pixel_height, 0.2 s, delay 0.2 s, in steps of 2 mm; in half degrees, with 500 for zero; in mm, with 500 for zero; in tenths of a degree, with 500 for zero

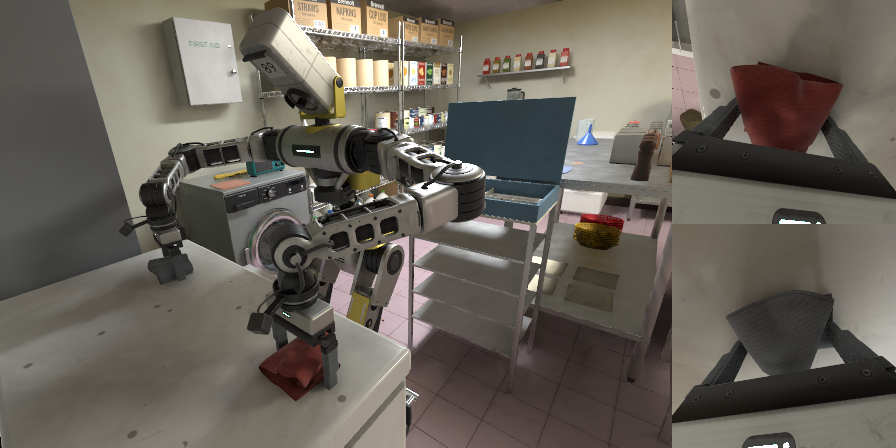R -467 399 816, 0 100 0, -63 0 78, 109. L -78 404 445, 0 100 0, -73 0 68, 110. Base. Camera 1266, -2 34 94, 100 6 0

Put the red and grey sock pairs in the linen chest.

R174268433500500500496 L304361430500500500495 B500500500
